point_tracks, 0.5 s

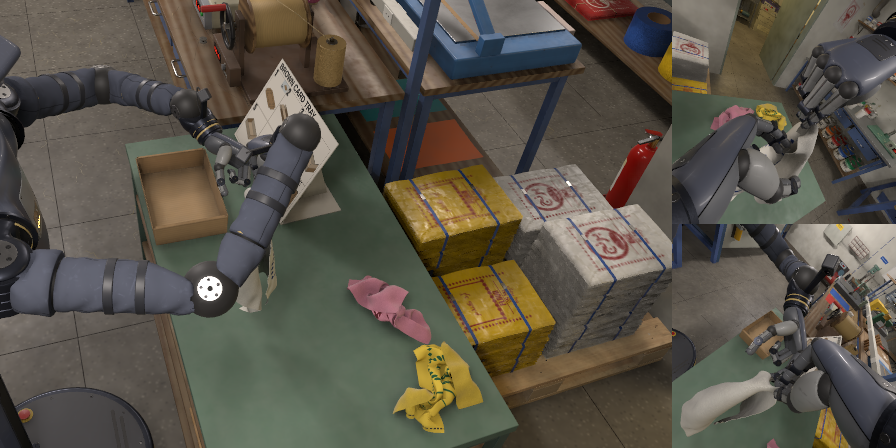R -152 -86 1398, -11 69 72, -54 -65 54, 0, tips 13 38 125, 18 49 125, 6 44 123, -10 43 56, -22 42 51. L -205 -69 1438, 6 94 -33, -94 -6 -33, 40, tips 15 -19 125, 24 -75 125, 6 -74 126, -10 -40 66, -22 -39 59. Base. Camera 2270, 11 -69 -72
0: (261.9, 134.3, 1.312)
1: (262.4, 183.6, 1.393)
2: (257.7, 177.5, 1.404)
3: (0.013, 0.038, 0.125)
4: (0.018, 0.049, 0.125)
5: (0.006, 0.044, 0.123)
6: (-0.010, 0.043, 0.056)
7: (-0.022, 0.042, 0.051)
10: (236.6, 138.2, 1.477)
11: (222.8, 188.9, 1.428)
12: (251.3, 191.1, 1.448)
13: (0.015, -0.019, 0.125)
14: (0.024, -0.075, 0.125)
15: (0.006, -0.074, 0.126)
16: (-0.010, -0.040, 0.066)
17: (-0.022, -0.039, 0.059)
base: (0.000, 0.000, 0.000)

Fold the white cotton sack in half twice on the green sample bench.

0: (262.0, 134.3, 1.313)
1: (262.5, 183.6, 1.393)
2: (257.8, 177.5, 1.404)
3: (0.018, 0.063, 0.115)
4: (0.020, 0.036, 0.120)
5: (0.005, 0.039, 0.120)
7: (-0.021, 0.041, 0.051)
10: (238.3, 143.1, 1.468)
11: (224.5, 194.4, 1.418)
12: (253.2, 196.5, 1.438)
13: (0.015, -0.019, 0.124)
14: (0.023, -0.075, 0.125)
15: (0.006, -0.074, 0.125)
17: (-0.021, -0.040, 0.060)
